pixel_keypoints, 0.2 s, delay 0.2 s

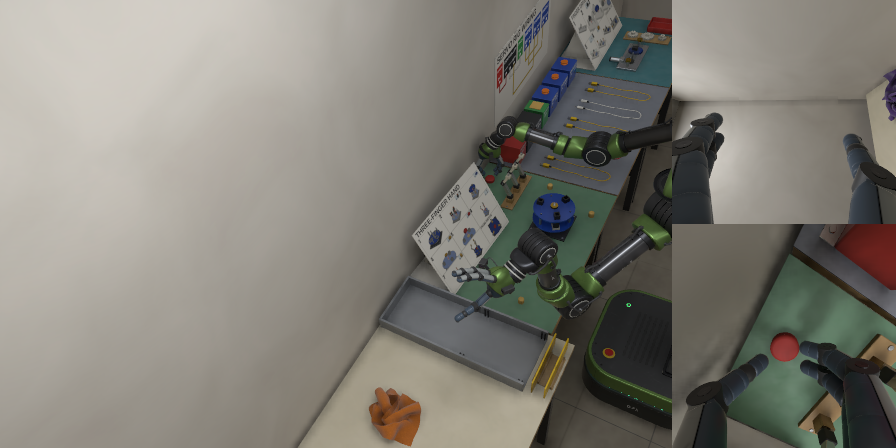R 650 -222 2438, 20 67 72, 98 -15 -13, 33, tips 0 -26 146, 12 25 147, -12 25 146. L 312 184 1451, -92 32 -21, 13 78 61, 126, tips 0 75 145, 12 -74 147, -12 -74 146. Base. Camera 2592, -20 -66 -72

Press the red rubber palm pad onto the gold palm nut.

R651396507643429507661425506t500490500i500510500m500510500 L663583501i500500500m500499500 B500500500
